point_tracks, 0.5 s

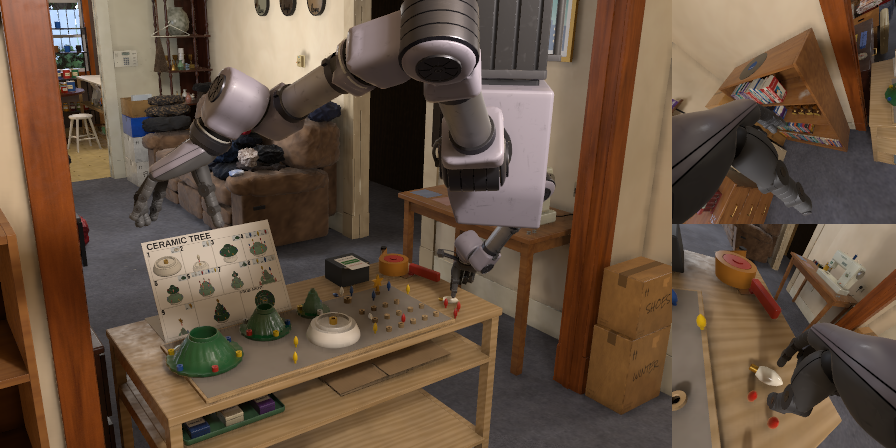R 384 216 2162, -14 94 31, 22 -27 94, 25, tips 15 18 124, 23 72 126, 5 43 74, -11 40 66, -27 38 59. L -244 -9 1065, 0 95 31, 98 7 -20, 96, tips 15 12 123, 26 -105 124, 5 -106 125, -16 -106 122, -40 -102 103. Base. Camera 1788, 0 -95 -31
0: (460.5, 255.2, 2.125)
1: (452.8, 291.9, 2.141)
2: (453.6, 286.9, 2.183)
3: (0.015, 0.018, 0.124)
4: (0.023, 0.072, 0.126)
5: (0.005, 0.043, 0.074)
6: (-0.011, 0.040, 0.066)
7: (-0.027, 0.038, 0.059)
10: (176.8, 143.1, 1.028)
11: (216.5, 219.5, 1.053)
12: (149.0, 214.9, 1.077)
13: (0.015, 0.012, 0.123)
14: (0.026, -0.105, 0.124)
15: (0.005, -0.106, 0.125)
16: (-0.016, -0.106, 0.122)
17: (-0.040, -0.102, 0.103)
base: (0.000, 0.000, 0.000)

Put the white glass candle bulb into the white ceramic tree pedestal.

0: (457.8, 255.3, 2.140)
1: (450.3, 291.8, 2.156)
2: (451.0, 286.9, 2.198)
3: (0.015, 0.019, 0.125)
4: (0.023, 0.074, 0.126)
5: (0.005, 0.043, 0.075)
6: (-0.011, 0.040, 0.067)
